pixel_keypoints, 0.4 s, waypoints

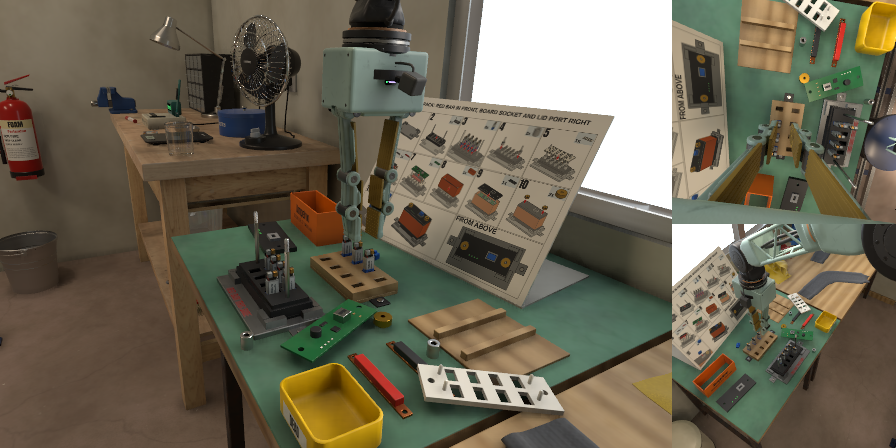R 42 -3 663, -4 94 33, -88 12 -46, 26. Camera 325, 2 -94 -34

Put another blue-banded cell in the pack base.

R538397521546510521521516522
